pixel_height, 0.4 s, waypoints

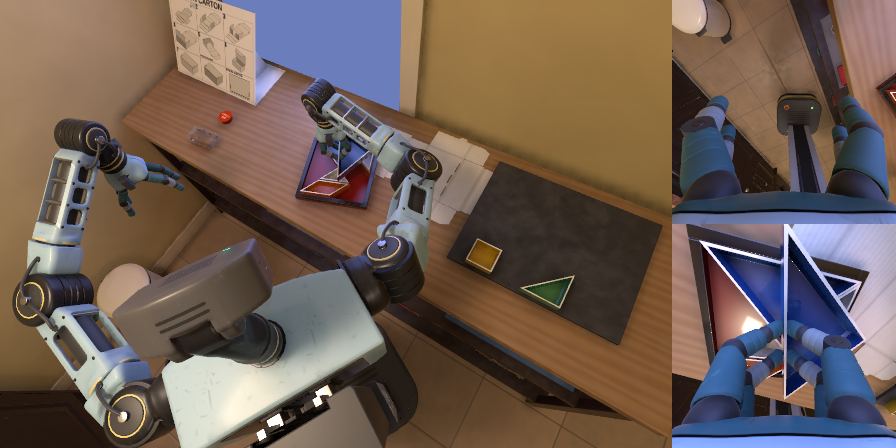R -121 869 640, 8 100 -1, 100 -8 -4, 0, tips 18 -6 130, 19 8 131, -19 7 131, -19 -6 130. L -560 694 433, 0 100 0, 88 0 47, 112, tips 19 66 131, 19 -66 131, -19 -66 131, -19 66 131. Base. Camera 963, -13 90 42, 99 15 0

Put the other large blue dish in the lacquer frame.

R309153086501519499500t500529481i500457461m500458462r500540465 L152193269500500500500 B500500500
